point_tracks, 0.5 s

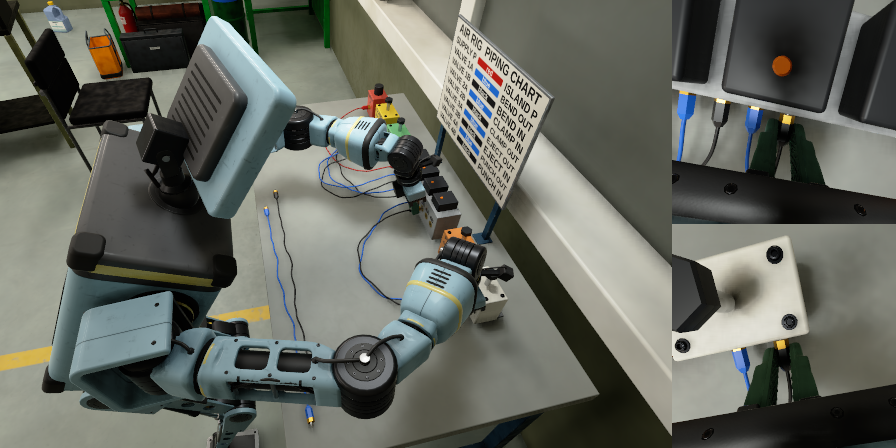R 297 193 928, 25 61 75, 22 72 -66, 14. L 223 -47 1146, 25 61 75, 22 72 -66, 14. Base. Camera 861, 0 -67 -74
0: (462.5, 280.1, 0.837)
1: (459.7, 299.8, 0.939)
2: (466.0, 312.3, 0.916)
10: (408.4, 177.6, 1.056)
11: (414.9, 210.8, 1.135)
12: (410.8, 202.6, 1.157)
base: (0.000, 0.000, 0.000)

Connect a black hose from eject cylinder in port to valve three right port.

0: (468.1, 279.2, 0.840)
1: (466.3, 301.4, 0.937)
2: (470.1, 308.9, 0.924)
10: (412.6, 177.1, 1.057)
11: (418.2, 208.4, 1.141)
12: (415.7, 203.6, 1.154)
